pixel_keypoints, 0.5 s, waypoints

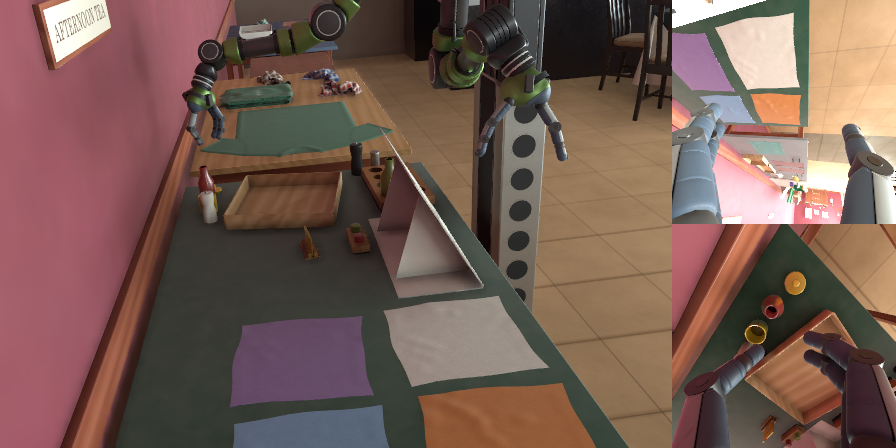R -379 -258 1867, 9 88 46, 63 -41 66, 43, tips 0 -31 145, 12 29 146, -12 29 146. L 345 -137 1175, -8 100 -2, 99 7 -10, 126, tips 0 75 145, 12 -74 147, -12 -74 147. Base. Camera 743, -7 -90 -42

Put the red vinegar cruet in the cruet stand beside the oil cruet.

R355310503354373506369365501t500500500i500500500m500500500 L687294500722393500643386500 B500500500
